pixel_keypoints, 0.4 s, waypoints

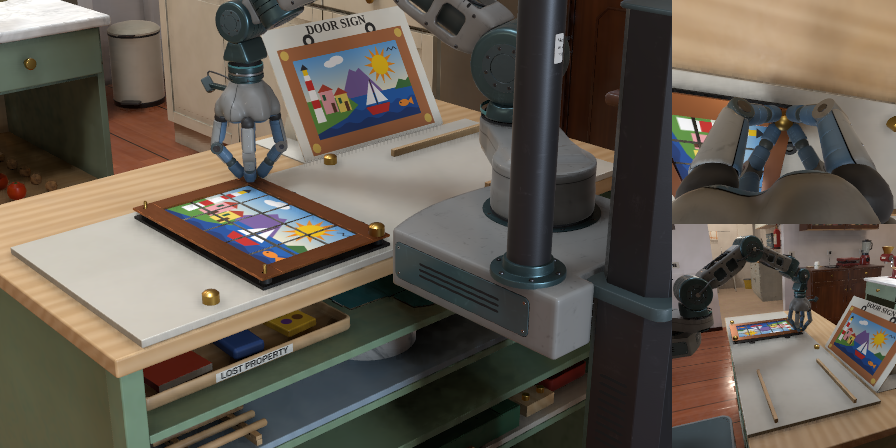R -149 -96 1920, 1 92 39, 100 -4 5, 18, tips 0 -18 156, 17 0 157, 0 20 157, -20 0 157. Base. Camera 1493, -2 -92 -38

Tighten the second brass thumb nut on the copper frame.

R411317499407416500421416498t500504498i493501497m500493497r506500497 B500500500
